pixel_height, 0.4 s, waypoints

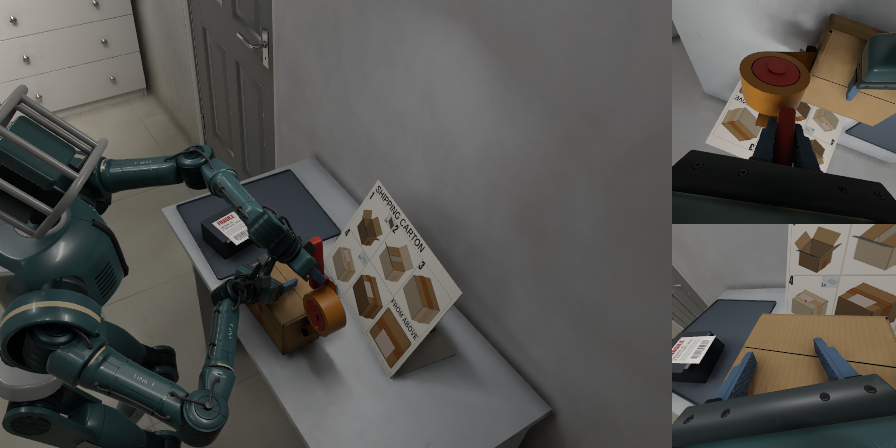R -82 1188 1033, 49 47 73, 83 0 -55, 80. L 11 1051 916, 50 85 19, -56 16 81, 22. Base. Camera 1327, 4 70 72, 100 -5 0

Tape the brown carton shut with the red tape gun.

R278275134498501502500 L315263312501500501478 B500500500
